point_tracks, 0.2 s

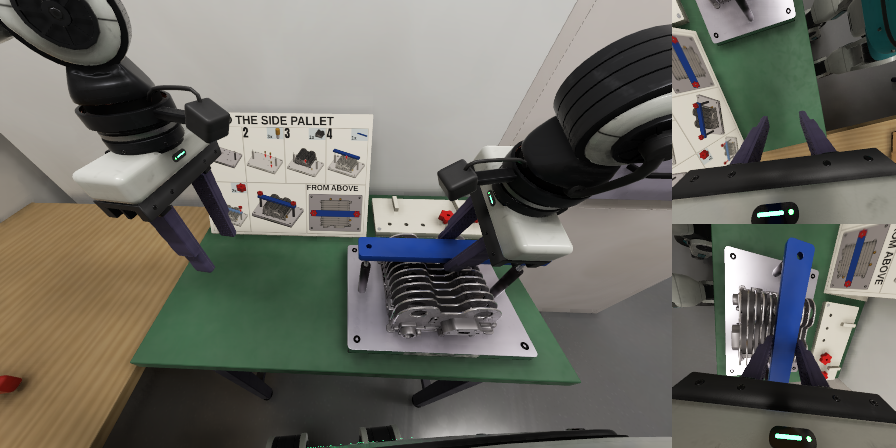R 190 44 370, 1 47 89, 3 -88 46, 42. L -183 33 339, 0 70 72, -16 71 -69, 57. Base. Head -4 46. Camera 460, 0 -70 -72
0: (495.1, 212.7, 0.264)
1: (454.1, 267.7, 0.356)
2: (446.4, 232.5, 0.384)
10: (173.1, 178.1, 0.253)
11: (199.9, 265.9, 0.313)
12: (226.8, 226.3, 0.366)
base: (0.000, 0.000, 0.000)
head: (-0.071, 0.800)

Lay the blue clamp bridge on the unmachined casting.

0: (491.4, 219.0, 0.269)
1: (451.3, 269.0, 0.363)
2: (445.0, 239.7, 0.387)
10: (173.1, 178.1, 0.253)
11: (199.9, 265.8, 0.313)
12: (226.8, 226.3, 0.366)
